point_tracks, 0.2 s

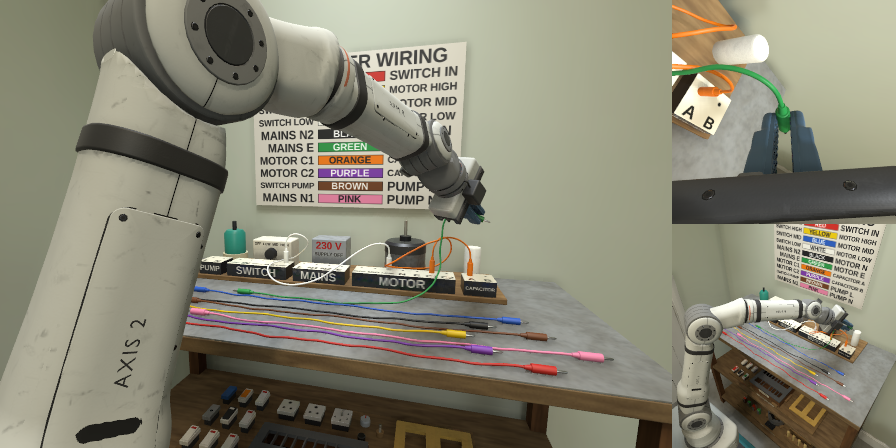R 278 -19 662, 63 44 63, 46 -88 16, 10. Camera 248, 0 -99 -14
0: (449.8, 182.0, 0.586)
1: (471.8, 220.2, 0.660)
2: (477.7, 207.0, 0.665)

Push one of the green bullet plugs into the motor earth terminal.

0: (443.3, 178.3, 0.592)
1: (460.6, 216.8, 0.672)
2: (466.1, 208.8, 0.674)
